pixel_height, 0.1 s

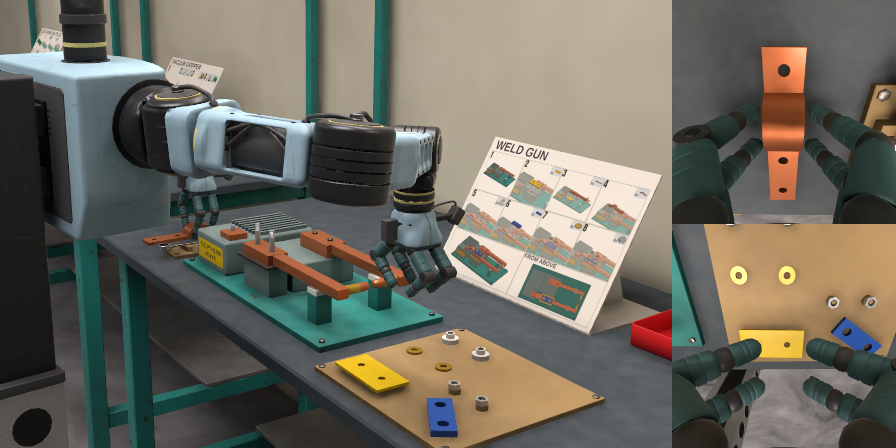R 114 482 1311, 0 100 0, 54 0 -84, 32, tips 19 -24 109, 19 24 109, -19 24 109, -19 -24 109. L -314 597 2083, -3 100 -1, 54 0 -84, 41, tips 19 29 130, 19 -28 131, -19 -28 131, -19 28 131. Base. Camera 611, 0 27 96, 100 -1 0

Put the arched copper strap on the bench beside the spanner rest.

R410294129500500500501t500499500i500500500m500499500r500501500 L198224014500500500509t500504501i500494500m500494500r500505500
